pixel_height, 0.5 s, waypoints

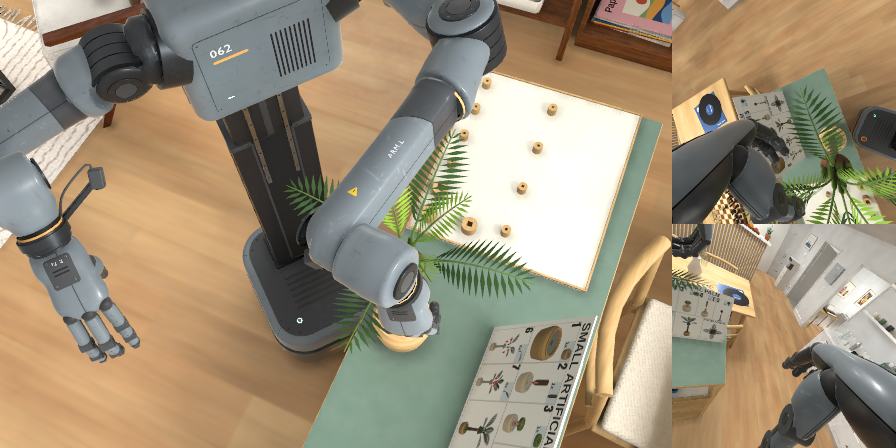R -386 861 308, 0 100 0, 42 0 -91, 96, tips 17 -13 122, 29 106 123, 6 107 125, -18 107 121. L 27 873 335, 23 69 69, -8 -69 72, 57, tips 17 -10 123, 27 -84 125, 6 -84 125, -16 -84 121. Base. Camera 1417, -7 89 44, 100 8 0

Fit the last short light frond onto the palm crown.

R111306556500500500500t500500500 L403270630499500500504t500502500i500498500m500498500r500498500 B500500500
